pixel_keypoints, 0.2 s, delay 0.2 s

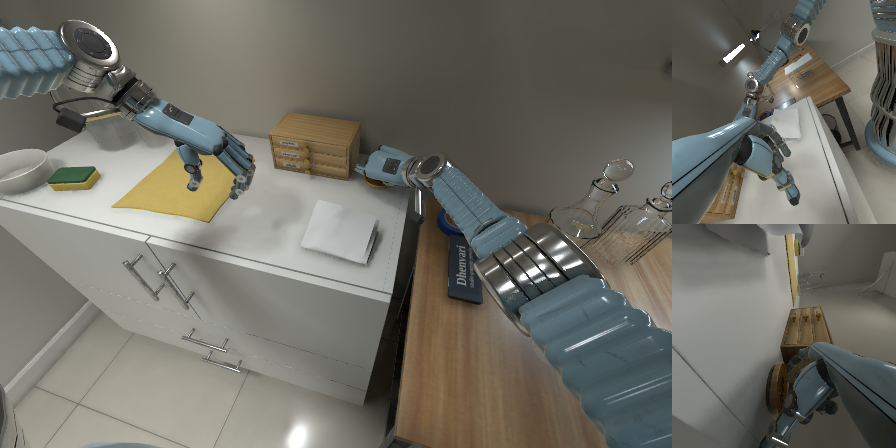R 124 -127 790, 37 5 93, -86 -37 36, 74, tips 16 22 127, 17 155 127, 7 69 82, -9 63 72, -21 61 63. L -228 -70 548, -21 70 68, -97 -11 -20, 57, tips 16 -52 128, 25 -126 128, 6 -126 128, -11 -127 123, -28 -129 106. Camera 496, 0 -70 -72

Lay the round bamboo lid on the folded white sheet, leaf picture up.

R539418489568442489532424493t500501500i500500500m500500500r500500500l501500500 L373354500t500500500i500500501r500500500l500500500
